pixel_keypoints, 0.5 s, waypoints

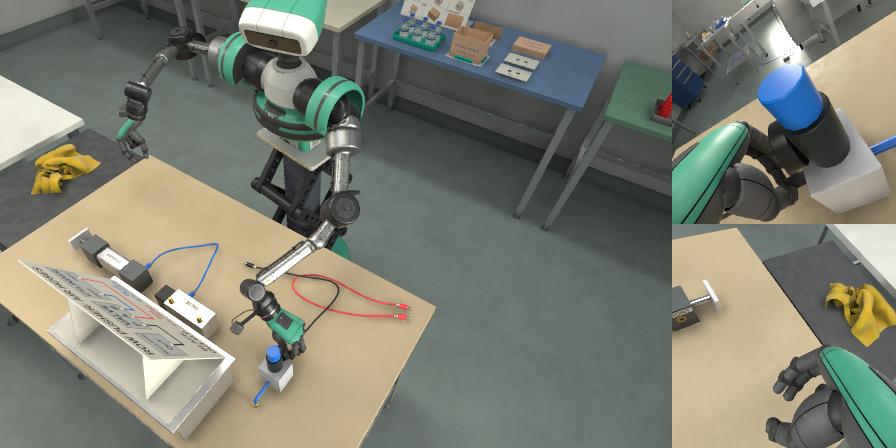R -671 -231 1484, 29 81 50, -95 21 22, 25, tips 15 27 124, 24 67 125, 6 67 125, -10 40 66, -22 40 59. L -129 354 1202, -1 74 67, -90 -30 32, 7, tips 13 -36 125, 24 -58 126, 6 -57 125, -10 -43 56, -22 -42 50. Base. Camera 1184, 4 -67 -74

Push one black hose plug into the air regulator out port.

R286350500308397500300401499t500500500i500500500m500501501r500500500l501500499 L447654496447690495453693498t504475490i497512495m500511494r500500500l500500500 B500500500
